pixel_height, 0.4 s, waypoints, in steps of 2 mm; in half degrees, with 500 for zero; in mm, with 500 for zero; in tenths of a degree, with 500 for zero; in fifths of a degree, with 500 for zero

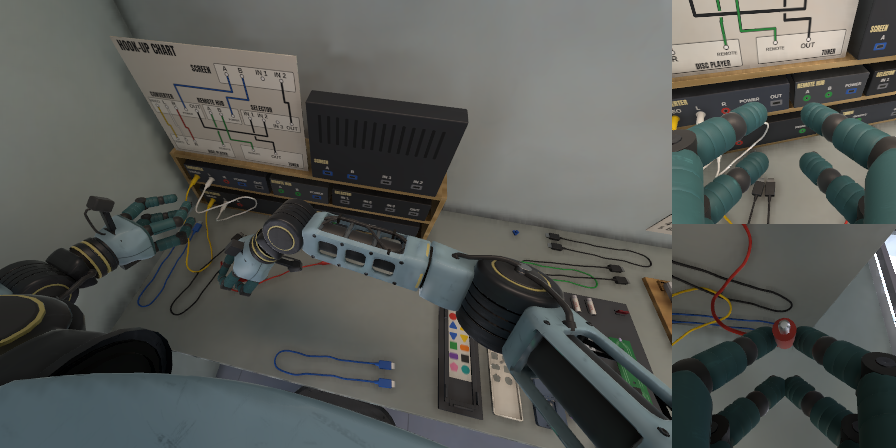R -210 519 239, -64 77 -3, 4 0 -100, 7, tips 19 -11 131, 19 12 131, -19 6 130, -19 -6 131. L -298 414 325, 43 31 85, 89 0 -46, 20, tips 19 18 131, 19 -18 131, -19 -18 131, -19 19 131. Base. Head 17 54. Camera 1498, 0 81 58, 100 0 0

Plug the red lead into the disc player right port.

R241288455500500500493t500504499i501493497m500494498r500506498 L194231507500500500499t500500500i500500500m500499500r500500500 B500500500
